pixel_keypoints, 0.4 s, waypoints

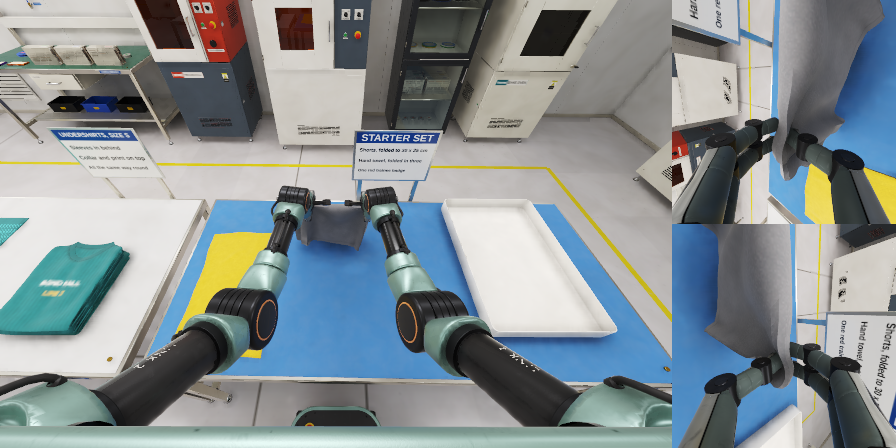R 103 -60 887, -5 0 100, 0 -100 0, 1, tips 0 -9 143, 12 9 145, -12 10 145. L -91 -62 888, 7 0 100, 0 100 0, 5, tips 0 10 143, 12 -12 146, -12 -12 146. Base. Head 0 50. Camera 895, 0 -64 -77

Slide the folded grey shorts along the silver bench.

R540504507528512502528508504t500516491i500487494m500487495 L462503507473513502473506504t500483492i500516493m500517493 B500500500
